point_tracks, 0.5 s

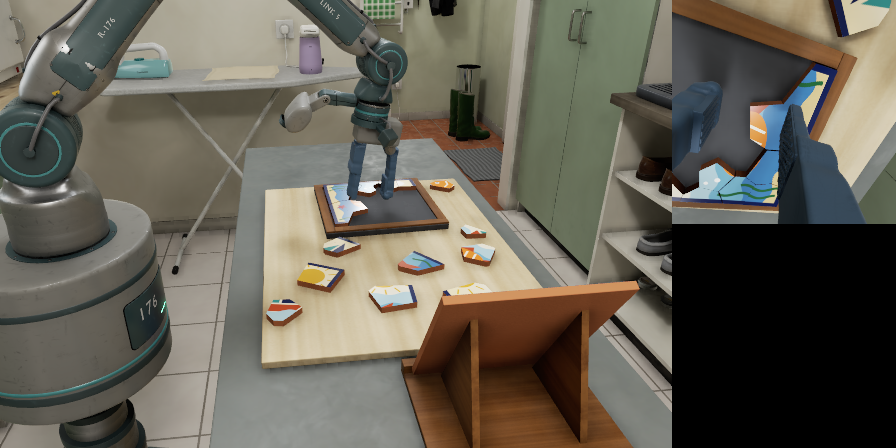R 39 -64 1085, -17 90 40, -97 -8 -22, 51. Base. Camera 1355, -2 -90 -44
0: (366.7, 130.3, 1.037)
1: (372.5, 191.8, 1.092)
2: (337.4, 188.4, 1.077)
base: (0.000, 0.000, 0.000)

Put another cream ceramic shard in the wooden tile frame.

0: (441.2, 137.9, 0.989)
1: (443.1, 203.0, 1.039)
2: (407.3, 191.2, 1.058)
